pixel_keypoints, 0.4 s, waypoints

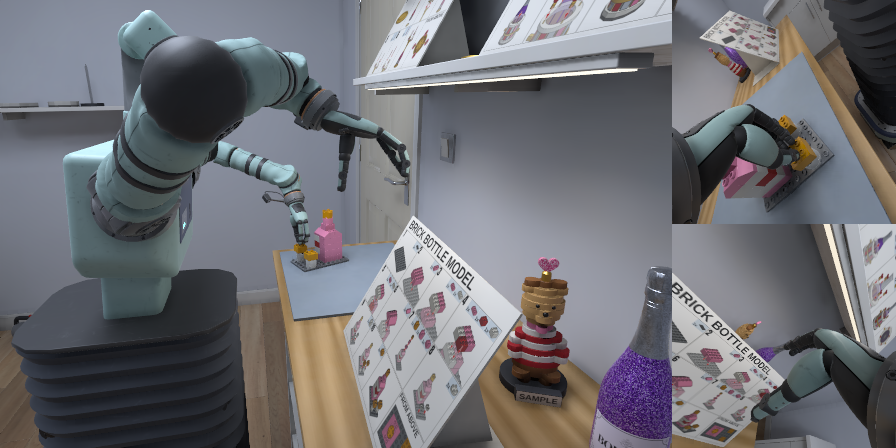R 56 -71 650, 23 97 5, 97 -22 -14, 81, tips 13 -10 103, 18 89 104, 3 89 105. L -112 50 1302, 1 96 29, -52 -24 82, 7, tips 13 -29 105, 18 -49 105, 3 -48 105. Base. Camera 504, -2 -96 -29

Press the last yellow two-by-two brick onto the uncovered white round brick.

R518317499504441499567419500t500500500 L462467500462522497464523503t500491498i500507500m500505499 B501501500
